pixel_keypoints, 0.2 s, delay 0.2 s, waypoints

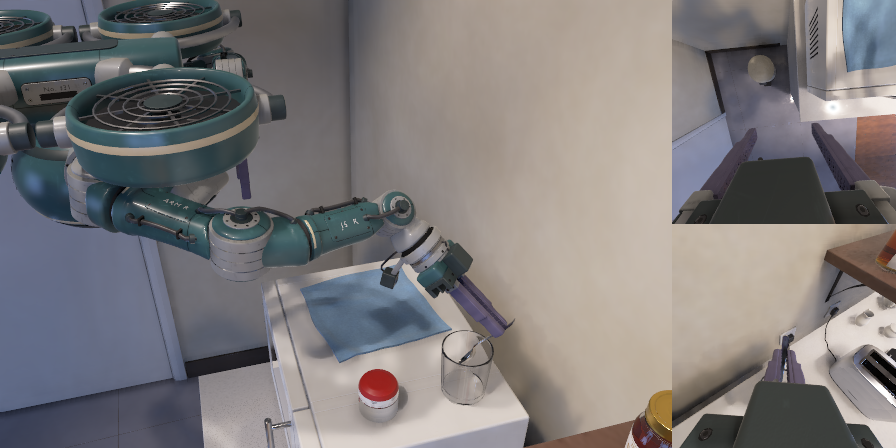R 237 149 892, 69 72 8, -43 50 -76, 7. L -191 -85 1251, 3 84 53, 25 51 -82, 80. Camera 761, -3 -84 -53

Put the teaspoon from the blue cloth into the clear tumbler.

R592592531652657535645689516 L401357500410454500404421500
